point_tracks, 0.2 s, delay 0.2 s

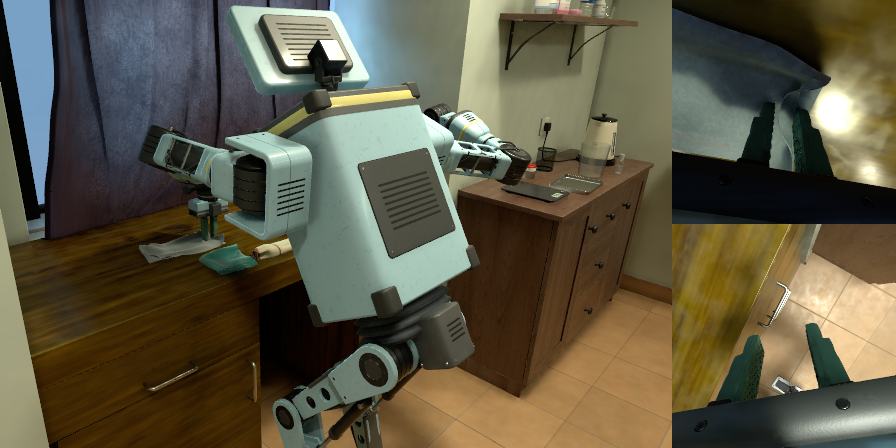R 324 -181 1818, -2 81 59, 100 5 -4, 40. L -392 36 1619, -6 94 34, 68 -21 70, 18. Base. Camera 1399, 4 -93 -36
0: (432.8, 139.6, 1.747)
1: (419.7, 170.4, 1.819)
2: (437.0, 171.2, 1.817)
10: (207.5, 197.5, 1.579)
11: (213.6, 233.2, 1.633)
12: (203.1, 236.0, 1.606)
base: (0.000, 0.000, 0.000)

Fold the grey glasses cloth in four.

0: (432.7, 139.6, 1.747)
1: (419.6, 170.3, 1.819)
2: (436.9, 171.2, 1.817)
10: (207.2, 198.5, 1.579)
11: (215.8, 233.6, 1.639)
12: (200.2, 237.6, 1.600)
